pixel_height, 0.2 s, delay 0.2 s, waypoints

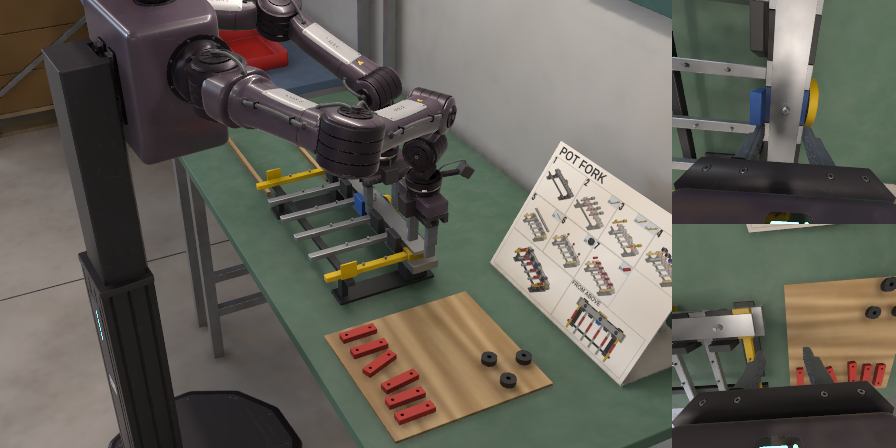R 141 935 1351, -1 100 0, 43 0 -90, 53. L 77 992 1583, 0 100 0, 91 0 41, 54. Base. Camera 1084, -1 55 84, 100 3 0

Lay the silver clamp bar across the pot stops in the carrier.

R431247150500501499496 L381193122500501500500 B500499500
